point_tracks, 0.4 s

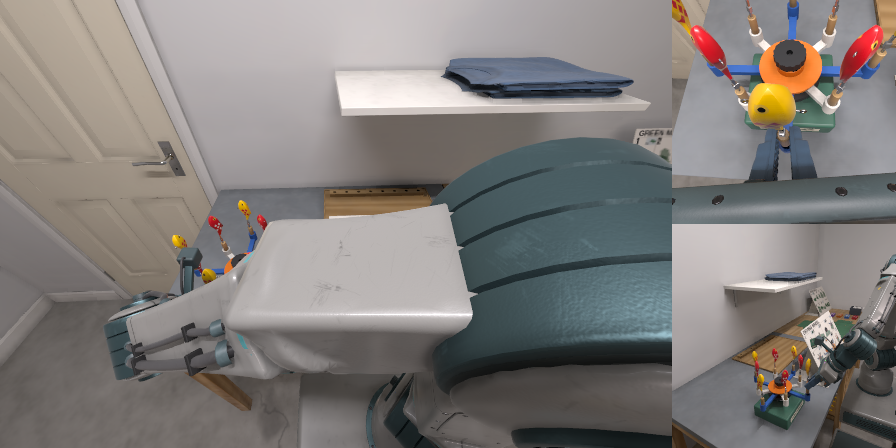R -229 155 486, -11 14 98, 98 -12 13, 11. Base. Camera 616, 0 -72 -69
0: (194.6, 312.8, 0.368)
1: (214.4, 300.5, 0.484)
2: (230.1, 298.1, 0.488)
base: (0.000, 0.000, 0.000)

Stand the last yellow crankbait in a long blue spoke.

0: (197.6, 315.5, 0.375)
1: (217.5, 302.6, 0.492)
2: (230.9, 300.5, 0.495)
